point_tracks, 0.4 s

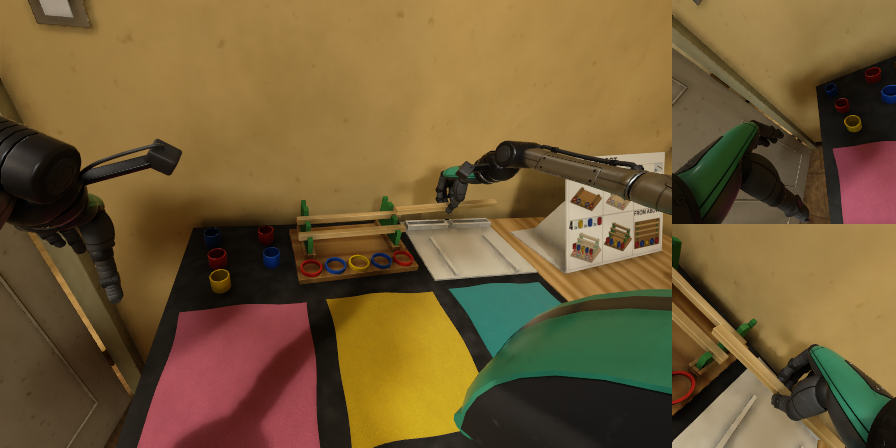R 281 -49 753, -5 74 67, -39 -63 67, 11, tips 16 32 125, 21 59 126, 4 57 125, -13 53 122, -27 53 109. L -305 55 394, -9 82 56, 61 49 -62, 96, tips 15 12 123, 21 -106 124, 4 -106 125, -13 -107 122, -28 -104 102. Base. Head -38 28. Camera 1300, 9 -82 -56
0: (460.5, 162.4, 0.672)
1: (448.7, 207.2, 0.742)
2: (441.0, 200.1, 0.763)
3: (0.016, 0.032, 0.125)
4: (0.021, 0.059, 0.126)
5: (0.004, 0.057, 0.125)
6: (-0.013, 0.053, 0.122)
7: (-0.027, 0.053, 0.109)
10: (69.4, 183.7, 0.326)
11: (113.3, 291.8, 0.358)
12: (102.2, 241.2, 0.430)
13: (0.015, 0.012, 0.123)
14: (0.021, -0.106, 0.124)
15: (0.004, -0.106, 0.125)
16: (-0.013, -0.107, 0.122)
17: (-0.028, -0.104, 0.102)
base: (0.000, 0.000, 0.000)
head: (-0.662, 0.490)

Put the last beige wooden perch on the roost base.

0: (427.1, 160.7, 0.662)
1: (414.8, 201.9, 0.746)
2: (410.6, 196.8, 0.757)
3: (0.016, 0.052, 0.119)
4: (0.021, 0.047, 0.123)
5: (0.004, 0.054, 0.123)
6: (-0.012, 0.050, 0.120)
10: (69.4, 183.6, 0.326)
11: (113.3, 291.7, 0.358)
12: (102.2, 241.2, 0.430)
